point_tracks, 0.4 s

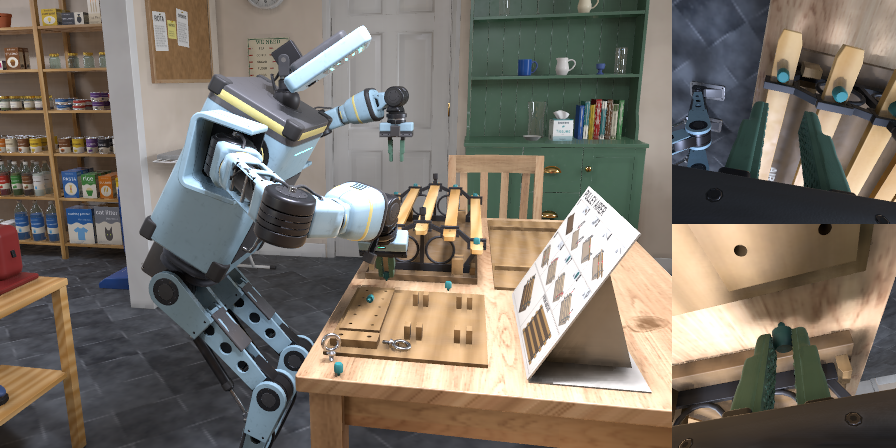R 122 114 1456, 13 73 68, -98 -4 22, 14. L 209 -228 2072, 2 97 23, 98 3 -22, 26. Base. Camera 1250, -2 -97 -23
0: (381.9, 234.9, 1.375)
1: (392.5, 270.5, 1.452)
2: (378.4, 269.8, 1.460)
10: (395.5, 121.9, 2.044)
11: (402.0, 157.1, 2.067)
12: (388.9, 157.0, 2.077)
base: (0.000, 0.000, 0.000)

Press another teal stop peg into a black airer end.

0: (392.3, 201.7, 1.340)
1: (399.6, 239.8, 1.419)
2: (391.1, 239.5, 1.423)
base: (0.000, 0.000, -0.001)
